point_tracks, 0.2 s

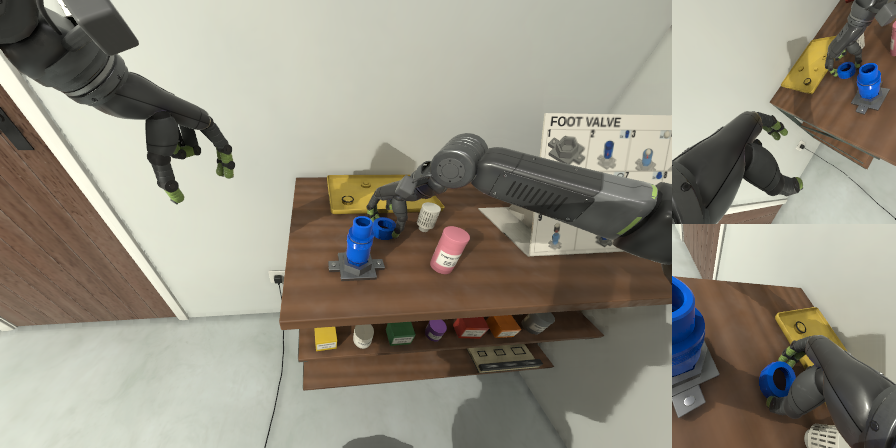R 118 2 542, -4 79 62, -60 -51 61, 52, tips 16 12 125, 24 80 125, 6 78 125, -10 43 56, -22 42 51. L -198 -65 330, -4 79 62, -38 56 -74, 70, tips 15 -5 125, 24 -89 126, 6 -90 125, -10 -40 66, -21 -39 59. Base. Head -8 22. Camera 1194, 4 -79 -62
0: (393.5, 178.9, 0.468)
1: (395.1, 231.9, 0.520)
2: (373.1, 216.5, 0.564)
3: (0.016, 0.012, 0.125)
4: (0.024, 0.080, 0.125)
5: (0.006, 0.078, 0.125)
6: (-0.010, 0.043, 0.056)
7: (-0.022, 0.042, 0.051)
10: (166.1, 84.1, 0.256)
11: (173.2, 193.2, 0.297)
12: (223.8, 167.7, 0.363)
13: (0.015, -0.005, 0.125)
14: (0.024, -0.089, 0.126)
15: (0.006, -0.090, 0.125)
16: (-0.010, -0.040, 0.066)
17: (-0.021, -0.039, 0.059)
base: (0.000, 0.000, 0.000)
head: (-0.132, 0.386)

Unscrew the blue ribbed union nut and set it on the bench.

0: (393.5, 179.0, 0.468)
1: (396.9, 233.2, 0.516)
2: (371.5, 215.5, 0.568)
3: (0.015, 0.004, 0.125)
4: (0.024, 0.088, 0.125)
5: (0.006, 0.087, 0.125)
6: (-0.010, 0.041, 0.059)
7: (-0.021, 0.040, 0.053)
10: (166.3, 84.1, 0.257)
11: (173.2, 193.3, 0.297)
12: (223.9, 167.7, 0.364)
13: (0.015, -0.004, 0.125)
17: (-0.021, -0.038, 0.059)
